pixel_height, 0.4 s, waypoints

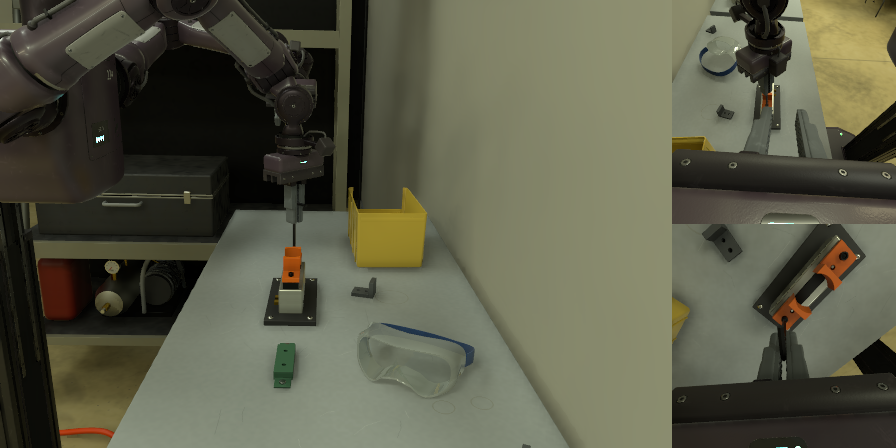R -72 307 1031, 0 100 0, -68 0 -74, 4. L -102 149 1218, -5 50 -87, -100 0 5, 24. Base. Camera 460, 1 30 95, 100 -2 0

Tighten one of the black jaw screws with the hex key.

R294216150500500500496 B500500500
